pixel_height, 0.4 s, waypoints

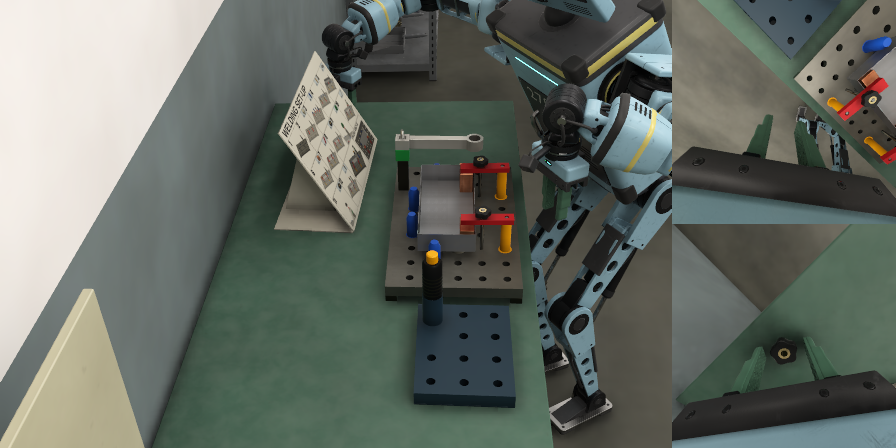R -63 1149 2160, 0 100 0, 81 0 -59, 53. L 344 928 1288, 0 100 0, -39 0 92, 31. Base. Camera 1165, -4 59 81, 100 7 0

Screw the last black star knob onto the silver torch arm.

R343105016500501501467 L554207237501500500500 B500500500
